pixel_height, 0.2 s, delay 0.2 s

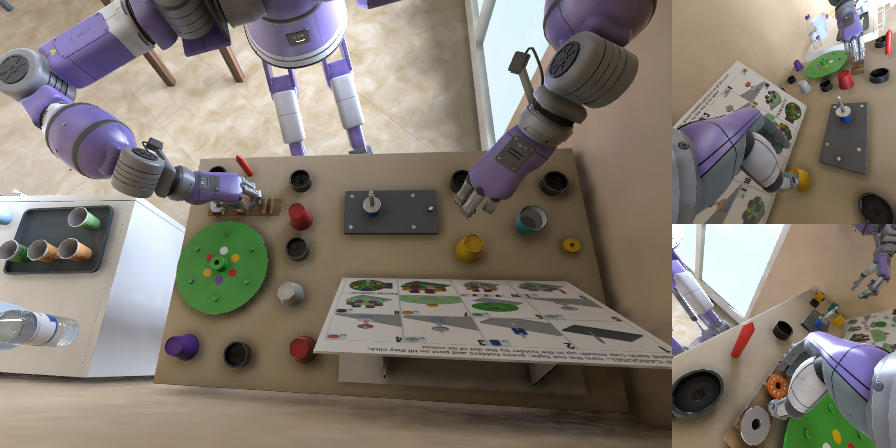R -305 689 338, -1 100 0, 99 1 13, 46, tips 15 16 124, 24 77 125, 6 77 125, -10 40 66. L 164 558 263, 0 100 0, 74 0 67, 40, tips 15 -20 125, 24 -74 126, 6 -74 126, -10 -40 66. Camera 721, -12 92 37, 99 13 0

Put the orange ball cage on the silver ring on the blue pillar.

R239203023500500500501t500500500i500500500m500500500r500500500 Lt500500500m500500500r500500499
